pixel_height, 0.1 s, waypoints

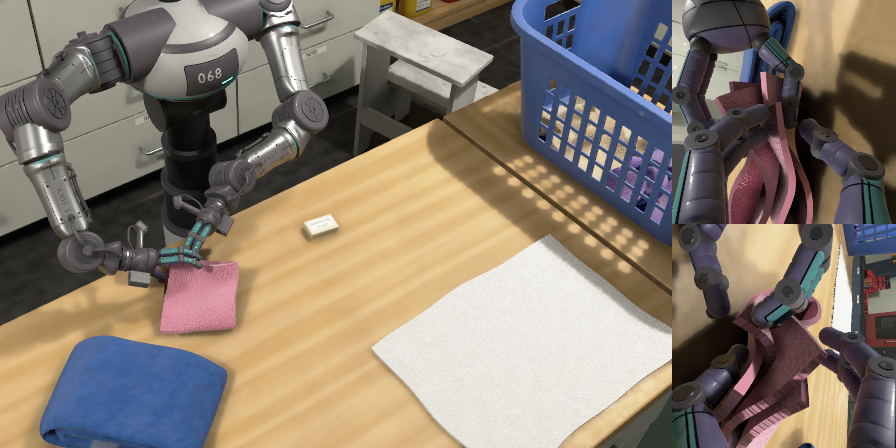R -179 1022 901, 88 42 21, 45 -89 -13, 41, tips 0 -27 96, 8 25 97, -8 26 97. L -187 1033 934, -35 23 -91, -17 94 31, 17, tips 0 15 96, 8 -14 97, -8 -14 97. Camera 1076, 4 71 70, 100 -5 0

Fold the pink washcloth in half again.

R188268054500500499501t500500500i500500500m500501500 L185261042499499501499t500500500i500499500m500499500
